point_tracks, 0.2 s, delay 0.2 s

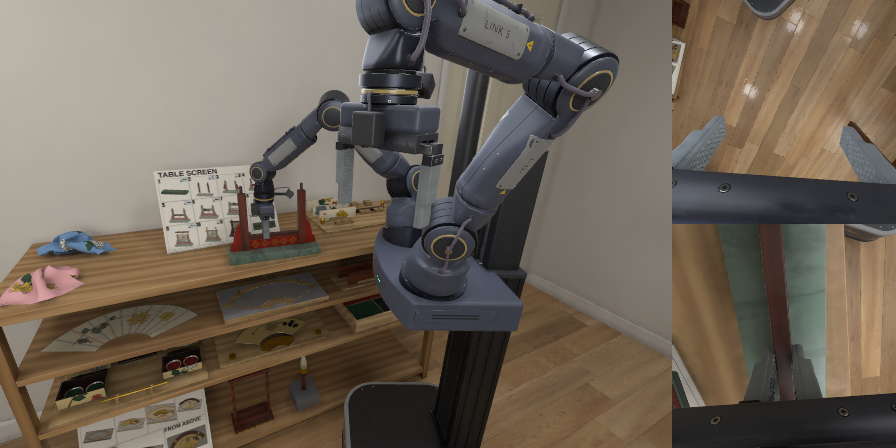R -247 36 1174, -4 93 35, 36 34 -87, 15. L 56 -25 426, -3 93 36, 72 27 -64, 110. Base. Camera 544, 3 -93 -36
0: (263.4, 200.5, 1.132)
1: (264.0, 231.4, 1.189)
2: (265.7, 235.0, 1.159)
10: (387.2, 103.8, 0.383)
11: (424.6, 217.0, 0.384)
12: (341.7, 192.9, 0.467)
base: (0.000, 0.000, 0.000)

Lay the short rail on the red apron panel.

0: (263.1, 201.2, 1.133)
1: (263.4, 231.3, 1.197)
2: (265.9, 236.5, 1.154)
10: (387.4, 103.8, 0.383)
11: (424.7, 216.9, 0.384)
12: (341.7, 192.9, 0.467)
